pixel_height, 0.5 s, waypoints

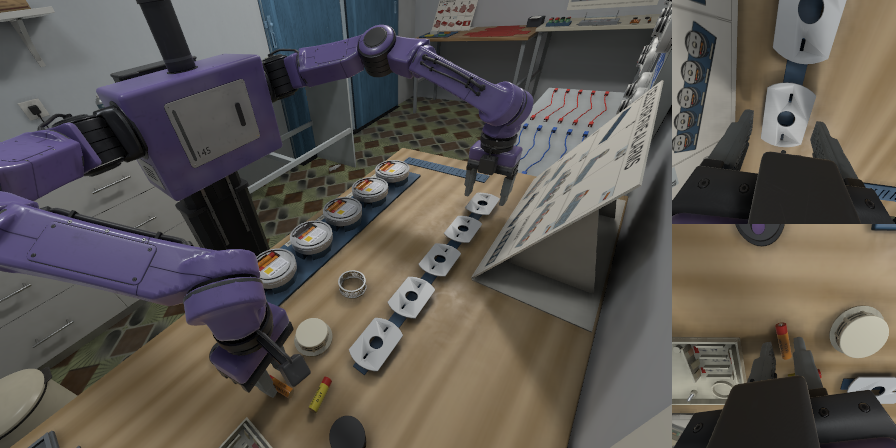R -151 445 208, 0 100 0, 49 0 87, 24. L 310 442 612, 0 100 0, -76 0 65, 70. Base. Camera 485, -8 62 78, 99 13 0

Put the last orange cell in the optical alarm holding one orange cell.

R277382017500501500500 L485193043 B500500500
